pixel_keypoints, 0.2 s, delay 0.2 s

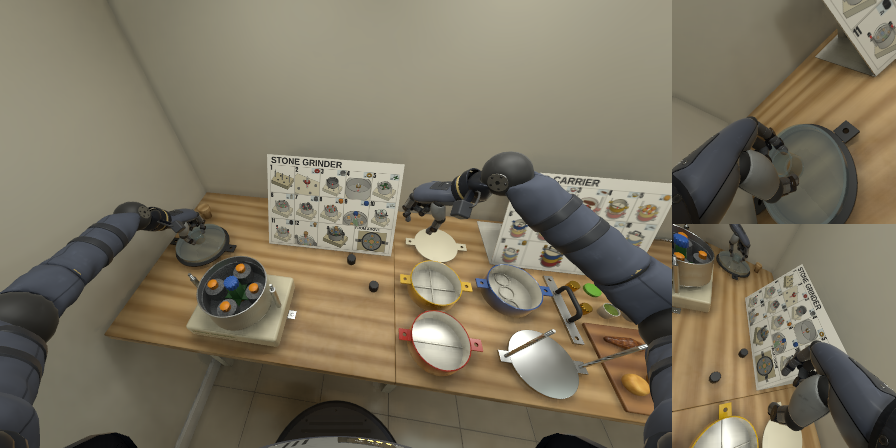R 200 -1 607, 0 66 75, -71 -53 47, 27, tips 14 18 124, 15 75 126, 6 44 74, -10 40 66, -22 39 60. L -453 38 823, -1 66 75, -28 72 -64, 18, tips 15 -24 124, 16 -70 125, 6 -45 63, -10 -42 56, -21 -41 51. Base. Head 0 49. Camera 707, 0 -66 -75

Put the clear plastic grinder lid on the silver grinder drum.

R595440499590506497572489502t499499500i500500500m500500500r500500500l500500499 L341469464356514474361506463t502479494i502520494m500500500r500498499l500499500 B500500500 E499500
